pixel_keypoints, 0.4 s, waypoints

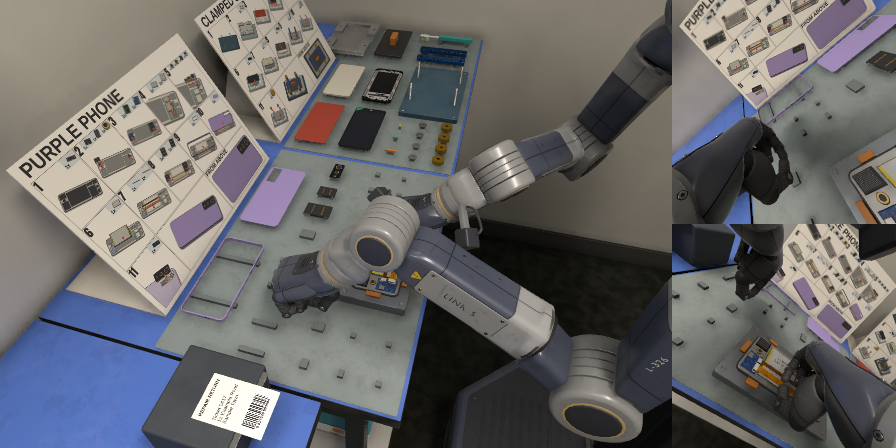R 102 58 807, -4 69 72, -96 -22 16, 0, tips 18 36 106, 19 54 108, 7 44 68, -10 41 61, -21 40 55. L -43 125 728, 3 71 70, 95 20 -23, 0, tips 18 -40 106, 19 -51 107, 7 -44 64, -10 -43 57, -22 -41 52. Base. Camera 636, -3 -71 -71

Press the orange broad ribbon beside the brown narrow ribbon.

R570475502566554501553548502t501502500i500499499m500500500r500500501l500500500 L465543500t500496498i501503498m500500500r500500500l501501501 B500500500
